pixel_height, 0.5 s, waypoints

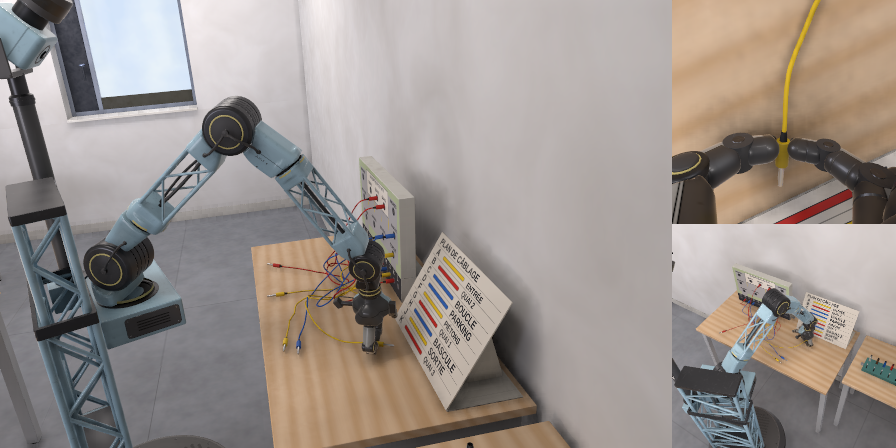R 49 871 1280, 4 99 15, 29 -15 95, 7, tips 0 -17 157, 30 119 161, 0 14 159, -30 120 161. Base. Camera 888, -3 37 93, 100 7 0

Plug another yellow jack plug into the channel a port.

R374333050500500500493t500503499i500497502m500496498r500496503 B500500500
